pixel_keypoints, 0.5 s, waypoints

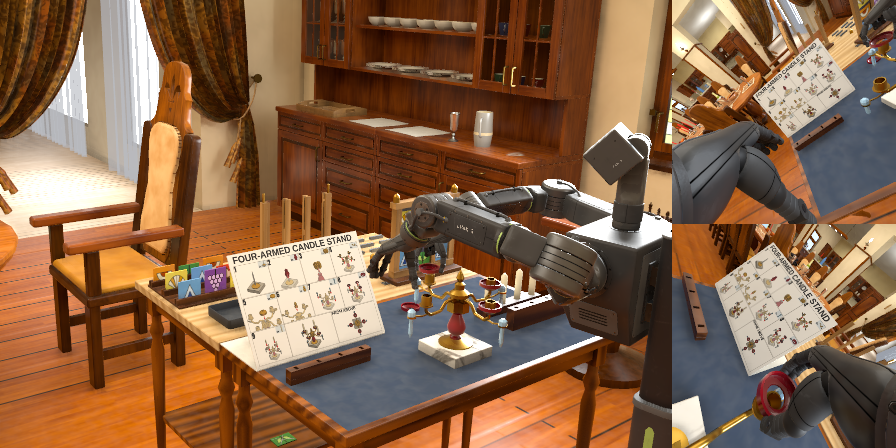R 255 119 2125, -3 96 28, -93 -13 36, 51, tips 13 7 104, 20 71 106, 5 71 105, -8 36 47, -19 35 43. L 131 118 1680, -2 96 28, 71 22 -67, 81, tips 13 10 103, 18 -89 104, 3 -90 105, -11 -90 102, -24 -88 86. Base. Camera 918, 3 -96 -28

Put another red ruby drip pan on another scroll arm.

R594514505601578506582573503t501515499i499492500m500491499r500500500l500500500 L562501500 B500500500
